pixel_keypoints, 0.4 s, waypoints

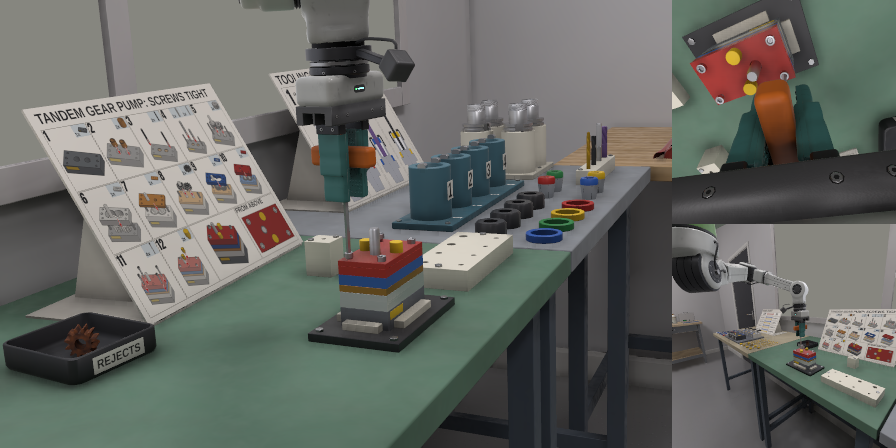R 11 -39 941, 6 97 22, -62 21 -76, 21. Base. Camera 1169, -6 -98 -21

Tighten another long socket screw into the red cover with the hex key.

R501281500517446482498448517 B500500500
